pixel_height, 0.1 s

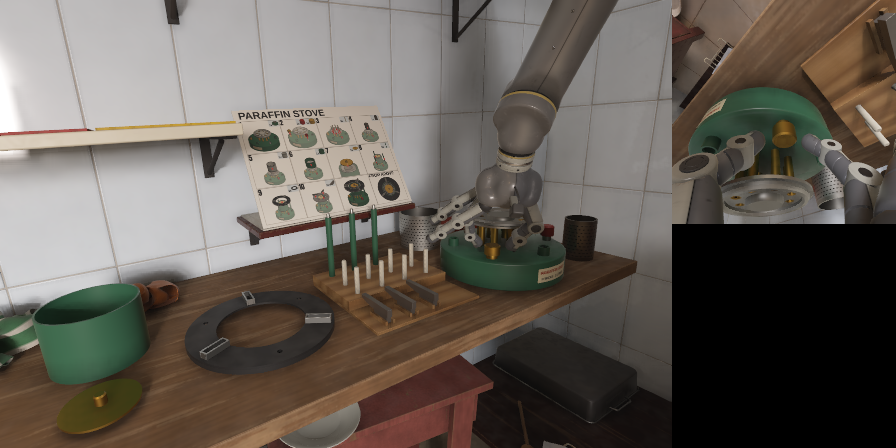R 314 247 735, 1 92 38, -96 -10 26, 43, tips 0 -35 176, 30 125 156, 0 32 178, -30 124 157. Base. Camera 355, -2 25 97, 100 6 0

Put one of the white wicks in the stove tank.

R494231126498498500499t500501500i500500501m500500500r500499501 B500500500
